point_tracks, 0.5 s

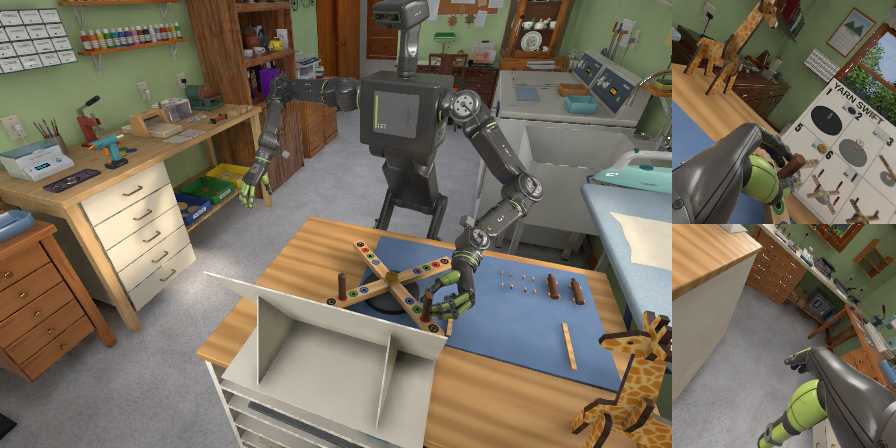R -296 -99 1312, 3 83 56, -54 48 -69, 96, tips 15 -12 123, 21 106 124, 4 106 125, -13 107 122, -28 104 102. L 208 177 737, -88 45 -13, -38 -52 77, 18, tips 15 -28 124, 24 -61 126, 6 -61 126, -10 -43 57, -22 -42 52. Base. Camera 1503, -3 -83 -56
0: (254.1, 169.5, 1.245)
1: (269.1, 191.5, 1.352)
2: (248.5, 204.3, 1.272)
3: (0.015, -0.012, 0.123)
4: (0.021, 0.106, 0.124)
5: (0.004, 0.106, 0.125)
6: (-0.013, 0.107, 0.122)
7: (-0.028, 0.104, 0.102)
10: (475.3, 277.8, 0.754)
11: (425.0, 297.5, 0.752)
12: (435.2, 309.6, 0.723)
13: (0.015, -0.028, 0.124)
14: (0.024, -0.061, 0.126)
15: (0.006, -0.061, 0.126)
16: (-0.010, -0.043, 0.057)
17: (-0.022, -0.042, 0.052)
base: (0.000, 0.000, 0.000)

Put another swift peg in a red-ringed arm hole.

0: (254.1, 169.5, 1.245)
1: (269.1, 191.5, 1.352)
2: (248.5, 204.4, 1.272)
10: (475.4, 277.7, 0.753)
11: (422.9, 294.9, 0.758)
12: (437.7, 312.2, 0.716)
13: (0.015, -0.022, 0.124)
14: (0.024, -0.072, 0.125)
15: (0.006, -0.071, 0.126)
16: (-0.010, -0.040, 0.064)
17: (-0.021, -0.039, 0.058)
